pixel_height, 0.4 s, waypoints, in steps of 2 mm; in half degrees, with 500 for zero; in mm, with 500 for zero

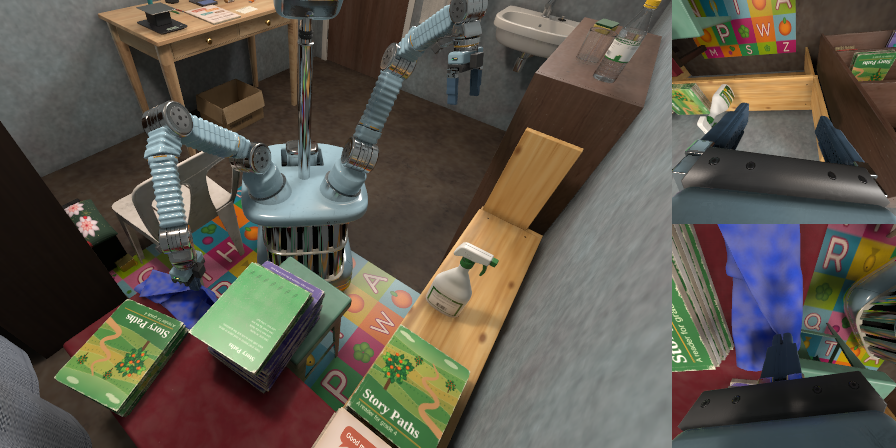R -367 940 581, -1 100 0, 26 1 96, 2. L 411 466 967, 21 94 -27, 79 0 61, 94. Camera 1476, 5 73 68, 100 -7 0

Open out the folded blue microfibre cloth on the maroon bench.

R205271271500511499501 L463095505
